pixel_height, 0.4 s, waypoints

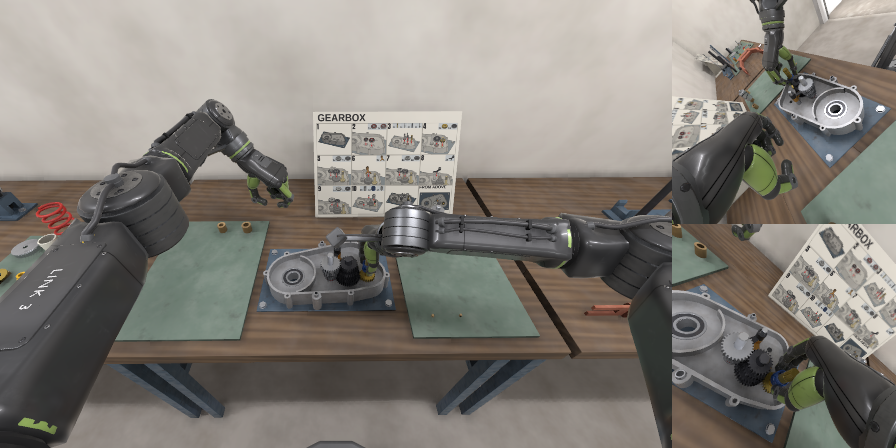R 73 478 376, -3 100 -4, -8 4 100, 18, tips 17 30 124, 24 63 125, 6 63 125, -10 43 56, -22 42 51. L -153 419 508, 0 100 0, -97 0 22, 13, tips 18 -27 106, 17 -67 108, 7 -44 74, -10 -40 66, -22 -39 60. Base. Head 0 43. Camera 544, 0 68 73, 100 0 0

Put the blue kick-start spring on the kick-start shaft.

R367266058500500500485t501508498i498495499m500496498r500500500l501499500 L272205126500500500501t500500500i500500499m500500500r500500500l500500500 B500500500 E501500
